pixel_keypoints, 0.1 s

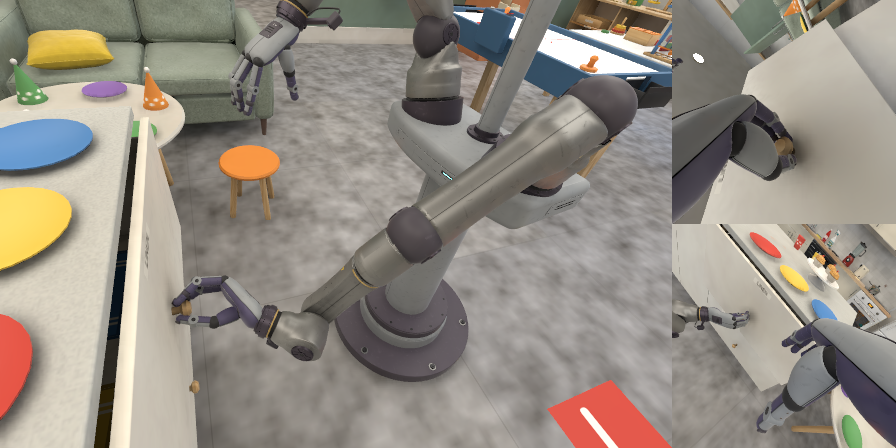R -140 -264 716, -11 72 68, -74 40 -54, 106, tips 16 -12 136, 28 115 137, 6 116 138, -18 116 134. L -298 167 653, -93 17 -33, 30 88 -38, 15, tips 17 -35 136, 24 -68 138, 6 -65 138, -13 -62 134. Camera 1186, 11 -72 -68

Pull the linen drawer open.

R432222500t500500500 L417601508357630513356616504t502475491i499515495m500509496r500500500
